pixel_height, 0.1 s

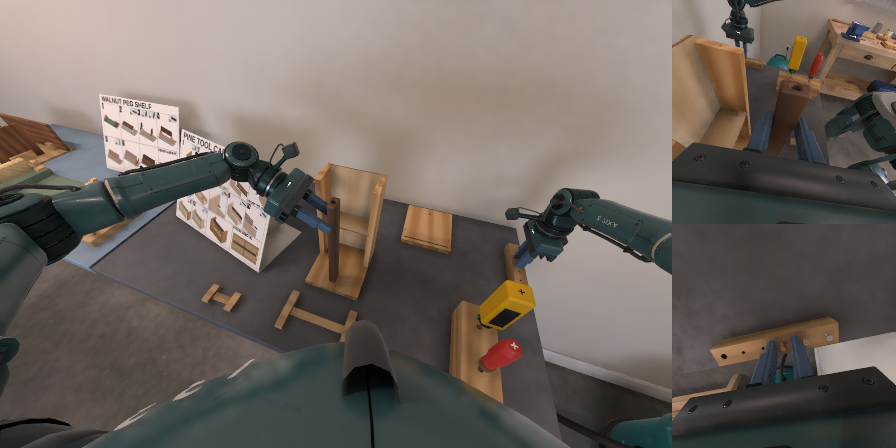R 515 546 393, 0 100 0, 35 0 94, 20. L -14 348 348, 83 47 -31, -36 1 -93, 31. Base. Head 6 46. Camera 592, 0 72 70, 100 0 0

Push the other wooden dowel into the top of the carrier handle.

R519259046 L329221242500500500469 B500500500 E500500
